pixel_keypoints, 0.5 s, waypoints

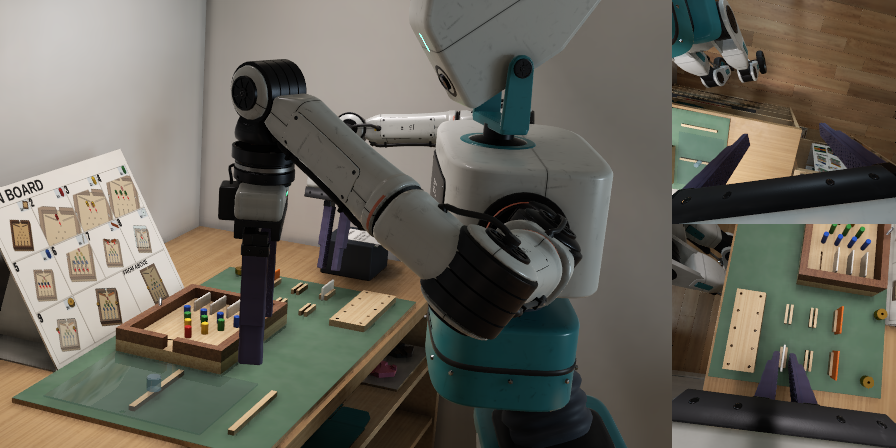R -13 75 2137, -16 99 2, -93 -16 33, 17. L -86 112 1211, -7 96 27, -2 27 -96, 128. Base. Camera 733, 7 -96 -27

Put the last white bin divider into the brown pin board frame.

R503494505502588505482583506 L426494500 B500500500
